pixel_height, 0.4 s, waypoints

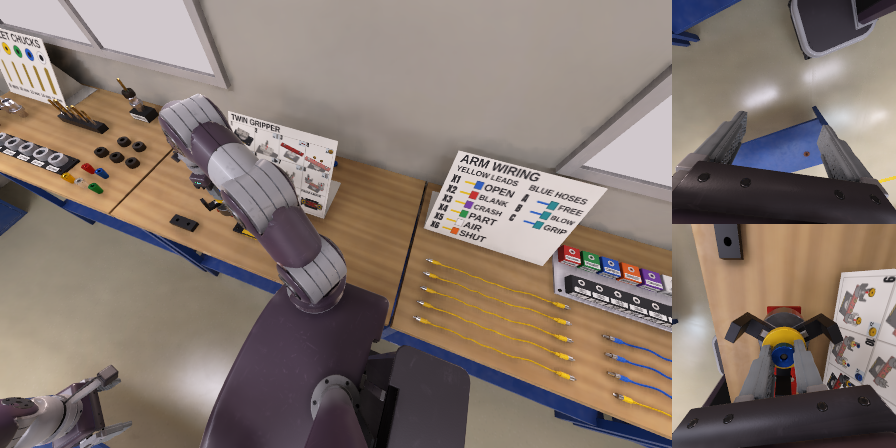R -388 665 496, 0 100 0, 18 0 98, 27. L -495 682 -87, 0 100 0, 60 0 -80, 89. Base. Head -69 61. Camera 828, 0 87 49, 100 0 0

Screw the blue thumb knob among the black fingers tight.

R219191163501534500473 L115405146500500500500 B500500500
